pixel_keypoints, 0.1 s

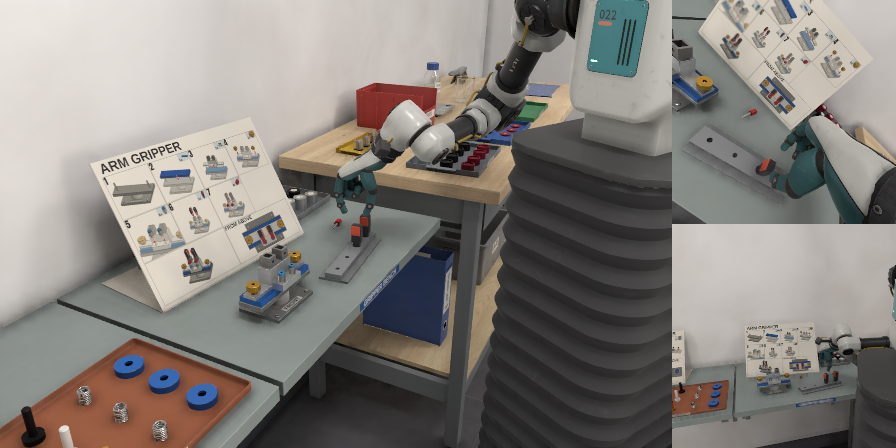R 42 -32 1263, 1 91 41, -93 -14 34, 21, tips 15 22 124, 16 72 126, 6 43 74, -10 40 66, -21 39 59. Base. Camera 591, -1 -91 -41

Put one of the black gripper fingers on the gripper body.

R519405504529486503508481505t500500500i500500500m500500500r500500499l500500500 B500500500
